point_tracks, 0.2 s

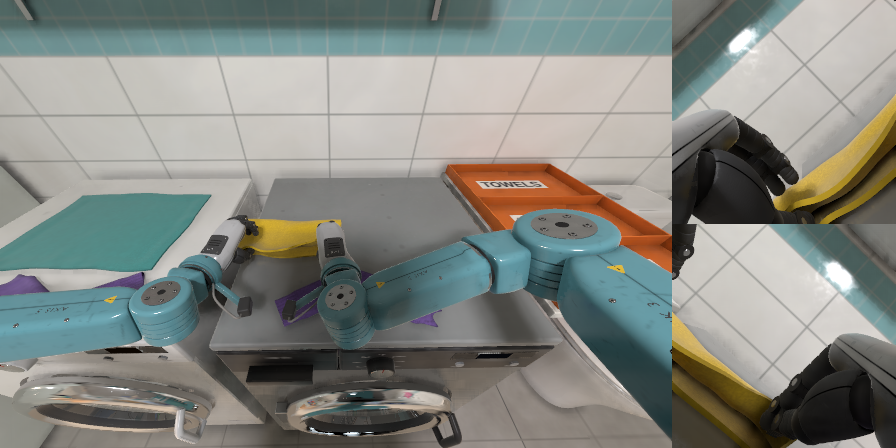R -21 45 507, -7 14 99, -7 -99 13, 0, tips 13 46 124, 21 44 124, 2 50 127. L -192 40 507, 6 14 99, -6 99 -13, 26, tips 15 -26 124, 21 -67 126, 4 -68 125. Base. Head 0 40. Camera 393, 0 -76 -65
0: (327.7, 239.4, 0.389)
1: (326.2, 247.3, 0.506)
2: (325.6, 238.5, 0.509)
3: (0.013, 0.046, 0.124)
4: (0.021, 0.044, 0.124)
5: (0.002, 0.050, 0.127)
10: (219.7, 236.6, 0.388)
11: (248.8, 250.9, 0.504)
12: (251.2, 230.4, 0.510)
13: (0.015, -0.026, 0.124)
14: (0.021, -0.067, 0.126)
15: (0.004, -0.068, 0.125)
base: (0.000, 0.000, 0.000)
head: (0.000, 0.701)

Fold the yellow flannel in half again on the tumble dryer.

0: (327.7, 239.4, 0.389)
1: (326.2, 247.4, 0.506)
2: (325.6, 238.5, 0.509)
3: (0.019, 0.079, 0.107)
4: (0.018, 0.025, 0.113)
5: (0.006, 0.035, 0.118)
10: (216.2, 238.2, 0.384)
11: (246.1, 254.7, 0.498)
12: (249.1, 229.2, 0.506)
13: (0.015, -0.020, 0.124)
14: (0.021, -0.073, 0.126)
15: (0.004, -0.073, 0.125)
head: (0.002, 0.701)
